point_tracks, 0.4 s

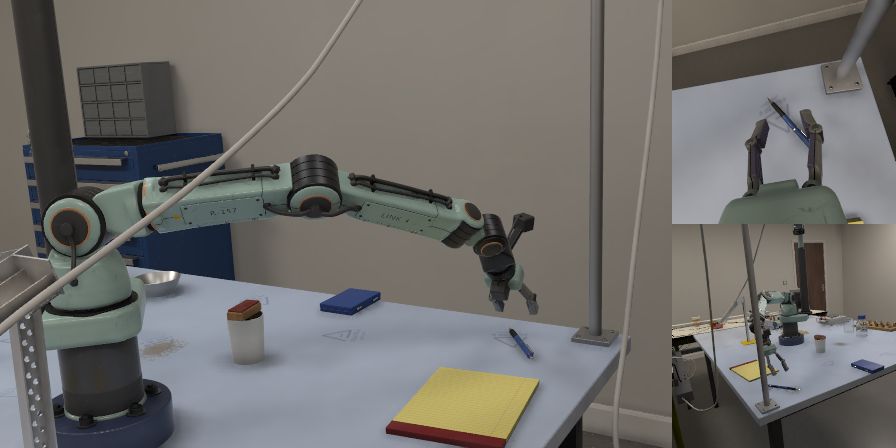R 284 128 1222, 37 56 74, 89 3 -46, 42. Camera 1211, -6 -98 -20
0: (498.5, 264.5, 1.133)
1: (495.2, 302.3, 1.237)
2: (534.0, 305.5, 1.208)

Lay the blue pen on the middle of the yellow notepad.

0: (500.6, 271.2, 1.134)
1: (496.2, 308.3, 1.238)
2: (535.1, 311.8, 1.210)
